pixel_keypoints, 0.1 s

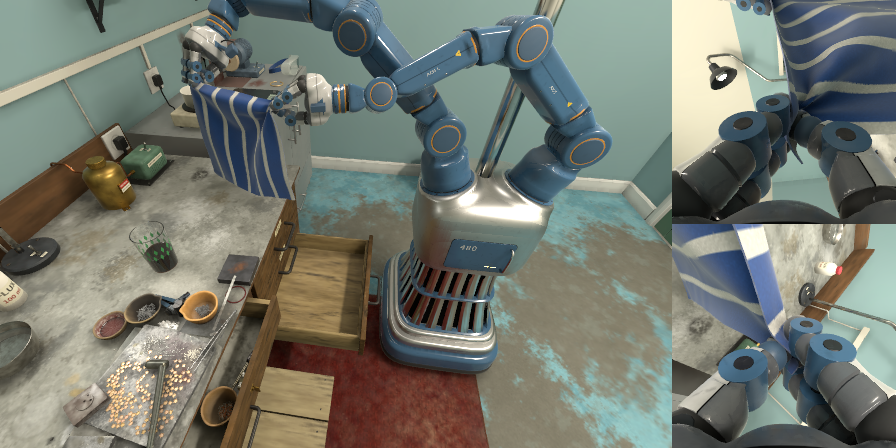R -344 -356 751, -47 88 8, -45 -16 -88, 0, tips 0 -4 116, 17 9 120, -18 7 119. L -123 -265 676, -100 6 3, 6 72 69, 0, tips 0 12 115, 17 -1 116, -17 -3 117. Camera 1342, 1 -73 -69

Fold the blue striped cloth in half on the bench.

R381214500t500509495i498494497m503496498 L498313500t500498500i498500500m501503499
